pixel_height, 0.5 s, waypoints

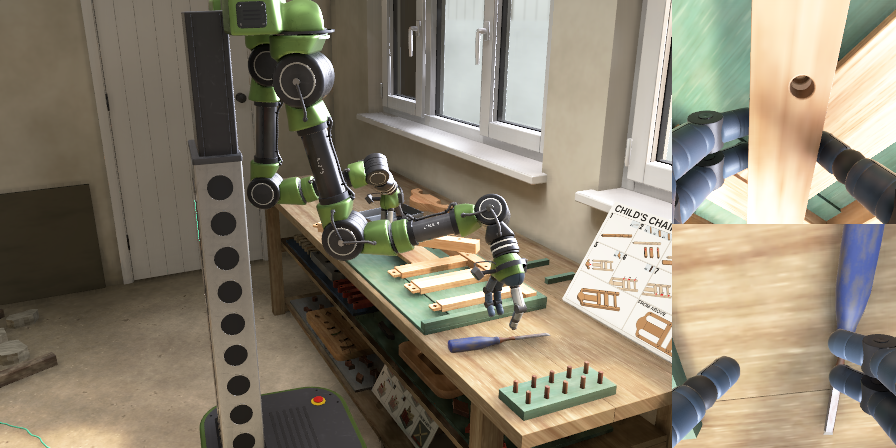R 359 673 1296, -1 100 0, -32 0 95, 52, tips 0 -35 145, 12 34 147, -12 34 146. L 163 681 1893, 10 99 -5, 51 -1 86, 29, tips 0 23 145, 12 -23 146, -12 -24 146. Base. Camera 774, -1 32 95, 100 3 0

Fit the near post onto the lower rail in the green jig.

R503315101500500500501t500500500i500500500m500500500 L389260070500570500485t500470487i500529487m500526490 B500500500
